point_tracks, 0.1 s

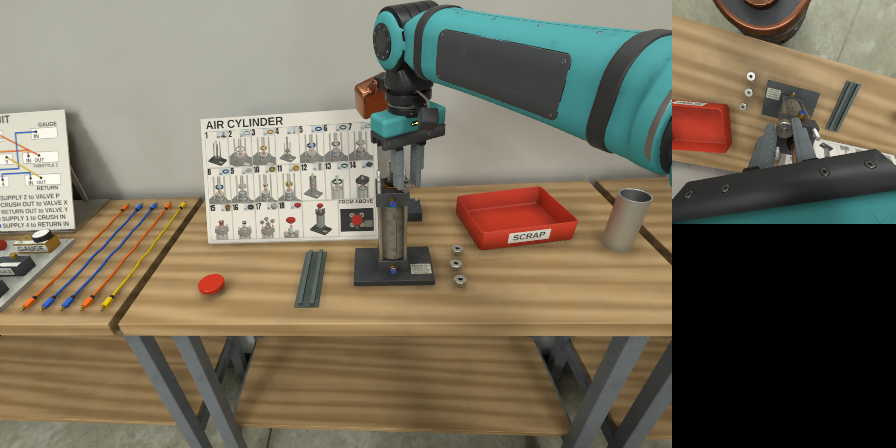R 123 -77 661, 9 83 55, -92 29 -28, 23. Base. Camera 539, -9 -83 -56
0: (407.0, 109.3, 0.594)
1: (416.6, 175.1, 0.667)
2: (395.3, 181.4, 0.655)
base: (0.000, 0.000, 0.000)

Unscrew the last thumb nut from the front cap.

0: (407.8, 108.9, 0.596)
1: (410.9, 173.3, 0.675)
2: (402.7, 182.5, 0.650)
